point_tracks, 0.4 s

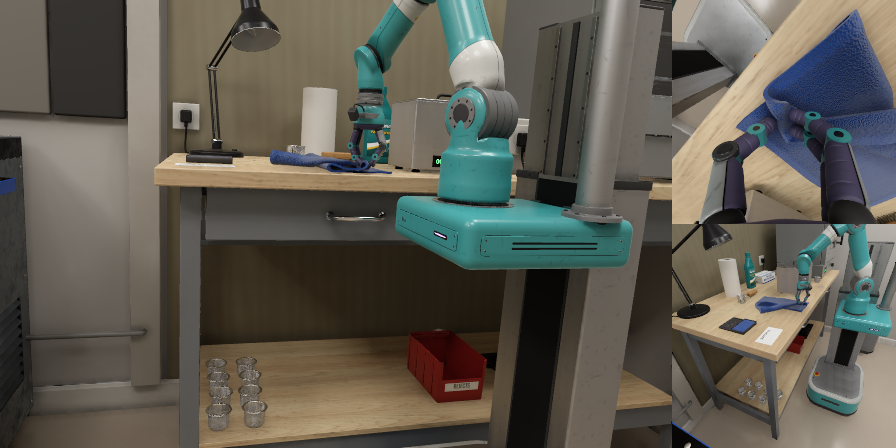R 71 -148 1205, -5 99 16, -89 -12 45, 13, tips 0 -16 122, 10 12 123, -10 11 123. Camera 976, 5 -98 -16
0: (368.6, 107.2, 1.185)
1: (371.9, 160.1, 1.197)
2: (359.1, 159.2, 1.212)
3: (0.000, -0.016, 0.122)
4: (0.010, 0.012, 0.123)
5: (-0.010, 0.011, 0.123)

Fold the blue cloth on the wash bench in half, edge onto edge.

0: (368.5, 107.3, 1.185)
1: (377.7, 160.6, 1.191)
2: (353.3, 158.9, 1.219)
3: (0.000, -0.027, 0.122)
4: (0.010, 0.033, 0.122)
5: (-0.010, 0.026, 0.123)
